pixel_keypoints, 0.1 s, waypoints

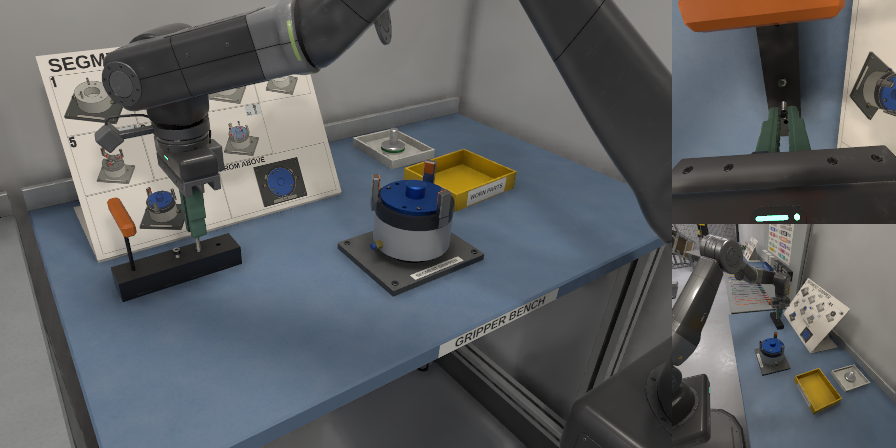R -193 1 752, -1 86 51, -54 -43 72, 9. Base. Camera 459, 1 -86 -51

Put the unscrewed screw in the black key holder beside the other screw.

R349383503362508507358498499 B500500500
